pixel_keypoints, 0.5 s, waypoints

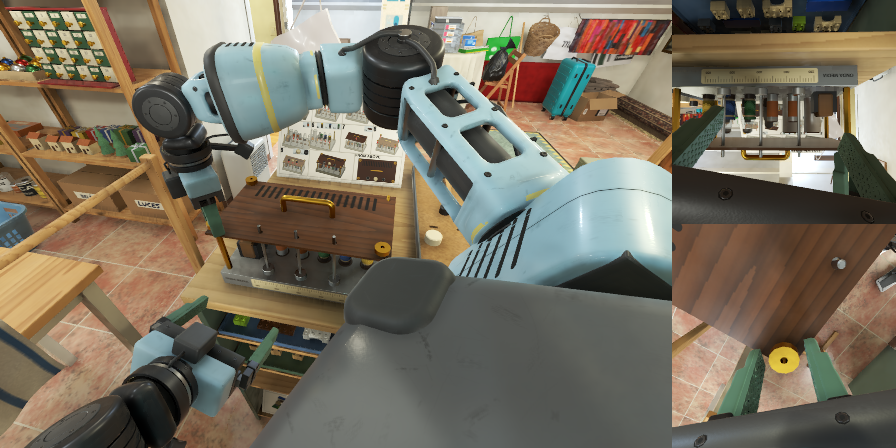R -225 -3 516, 0 76 65, 56 54 -63, 39. L -151 145 418, 21 -21 96, -92 -37 12, 110. Base. Head -55 40. Camera 1334, 0 -77 -64

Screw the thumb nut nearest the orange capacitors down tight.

R356409500373485496382508503 L337732498 B500500500 E500500
